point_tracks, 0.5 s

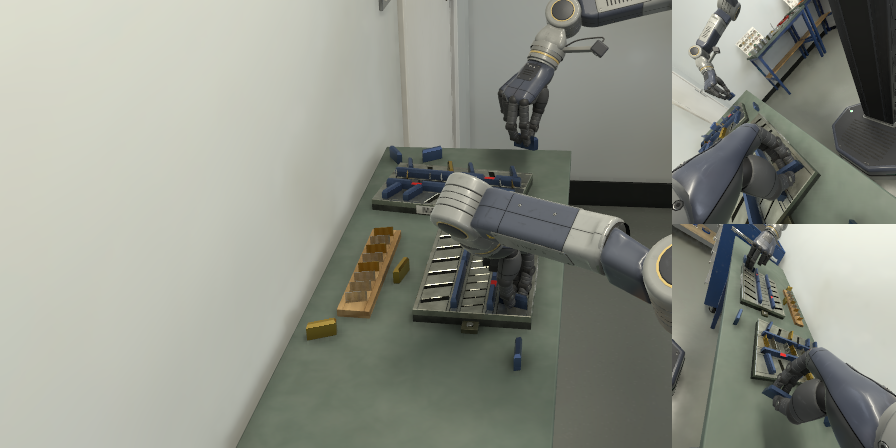R 359 -165 1776, 1 91 42, -73 29 -62, 5, tips 15 35 124, 24 55 126, 7 56 125, -10 43 56, -22 42 51. L 255 102 1352, 11 85 51, -53 49 -69, 6, tips 15 -36 124, 24 -57 125, 7 -57 125, -10 -43 56, -22 -42 51. Base. Camera 759, -8 -89 -45
0: (529.6, 74.1, 1.726)
1: (528.7, 134.4, 1.784)
2: (520.8, 137.5, 1.769)
3: (0.015, 0.035, 0.124)
4: (0.024, 0.055, 0.126)
5: (0.007, 0.056, 0.125)
6: (-0.010, 0.043, 0.056)
7: (-0.022, 0.042, 0.051)
10: (511.2, 223.1, 1.291)
11: (508.6, 298.9, 1.343)
12: (515.9, 289.2, 1.361)
13: (0.015, -0.036, 0.124)
14: (0.024, -0.057, 0.125)
15: (0.007, -0.057, 0.125)
16: (-0.010, -0.043, 0.056)
17: (-0.022, -0.042, 0.051)
base: (0.000, 0.000, 0.000)

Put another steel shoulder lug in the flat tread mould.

0: (506.0, 94.1, 1.634)
1: (501.7, 156.9, 1.693)
2: (498.1, 160.3, 1.677)
3: (0.016, 0.048, 0.120)
4: (0.022, 0.048, 0.123)
5: (0.006, 0.051, 0.123)
6: (-0.010, 0.042, 0.056)
7: (-0.021, 0.041, 0.051)
10: (510.9, 220.9, 1.289)
11: (507.0, 298.9, 1.338)
12: (517.4, 285.0, 1.363)
13: (0.015, -0.030, 0.125)
14: (0.023, -0.061, 0.125)
15: (0.007, -0.061, 0.126)
17: (-0.021, -0.042, 0.051)
